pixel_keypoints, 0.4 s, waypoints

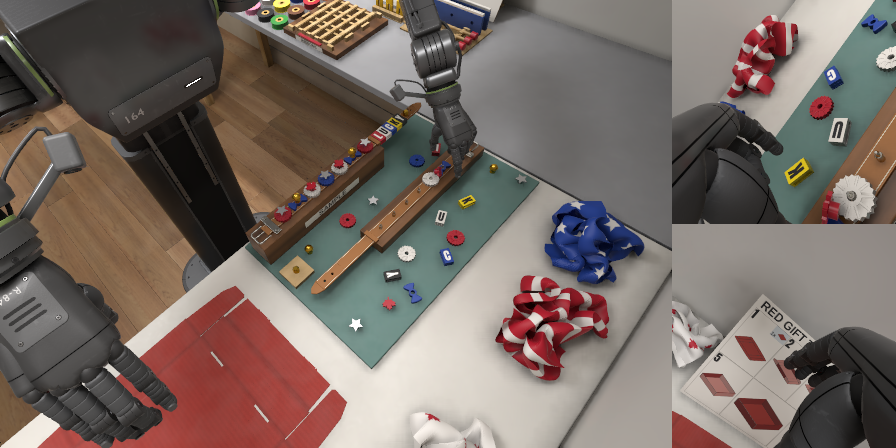R -167 111 333, 9 55 83, 67 59 -46, 81, tips 13 -10 103, 18 89 104, 3 89 105, -11 90 102, -24 88 86. L 220 -130 813, 9 56 83, -44 -72 53, 49, tips 13 3 104, 13 -82 105, 5 -37 63, -8 -33 55, -18 -33 50. Base. Camera 723, -9 -55 -83

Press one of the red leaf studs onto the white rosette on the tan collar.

R193614500 L625331513603393499610414515t499479500i500518500m500500500l500500500 B500500500
